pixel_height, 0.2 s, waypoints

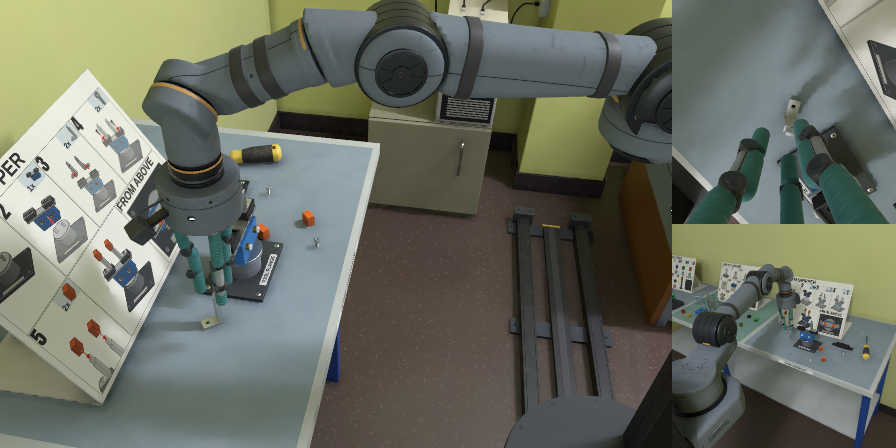R -175 647 598, -3 100 0, -100 -3 6, 29. Base. Camera 733, 0 67 75, 100 1 0

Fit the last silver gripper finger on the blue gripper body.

R215284086500500500500 B500500500
